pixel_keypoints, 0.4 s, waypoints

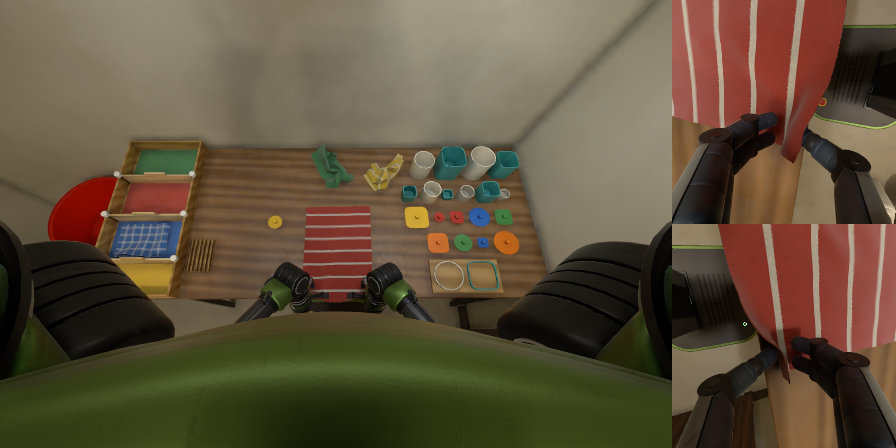R 105 234 940, -10 7 99, 2 -100 7, 14, tips 0 -16 145, 12 16 147, -12 15 147. L -94 233 938, 10 7 99, 2 100 -7, 14, tips 0 16 146, 12 -15 146, -12 -16 146. Base. Head 0 69. Camera 986, 0 -36 -93

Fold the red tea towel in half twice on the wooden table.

R537612499529606500529597499t500508500i500492500m500492500 L464613498472606499472597498t500492500i500508500m500508500 B500500500 E500500
